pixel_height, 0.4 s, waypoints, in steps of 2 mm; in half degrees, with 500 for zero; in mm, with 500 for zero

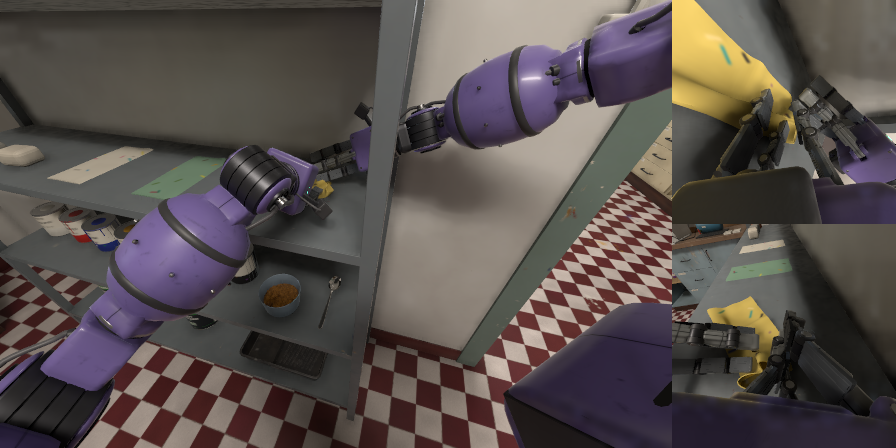R -39 271 558, -86 44 26, 42 31 85, 0. L -65 283 500, 15 50 85, 39 -82 41, 23. Camera 1232, 0 62 78, 100 0 0

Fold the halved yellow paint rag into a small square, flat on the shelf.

R319166480500500500500 L305185474500500500501
